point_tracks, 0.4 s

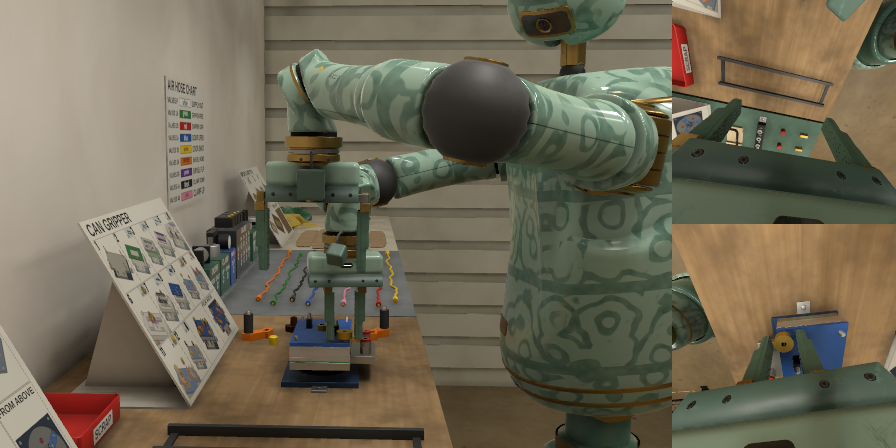R 13 164 1124, -1 99 12, -100 0 -8, 32. L -29 45 903, -1 99 10, 100 2 -4, 108. Base. Camera 384, 0 -99 -12
0: (343.9, 252.7, 1.110)
1: (360.2, 330.0, 1.126)
2: (326.5, 330.5, 1.122)
10: (312.5, 161.6, 0.890)
11: (363.6, 260.7, 0.900)
12: (259.7, 258.5, 0.905)
base: (0.000, 0.000, 0.000)

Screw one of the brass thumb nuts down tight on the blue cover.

0: (344.0, 252.5, 1.110)
1: (353.0, 326.5, 1.145)
2: (333.4, 333.6, 1.103)
10: (312.5, 161.5, 0.890)
11: (363.6, 260.6, 0.900)
12: (259.8, 258.5, 0.906)
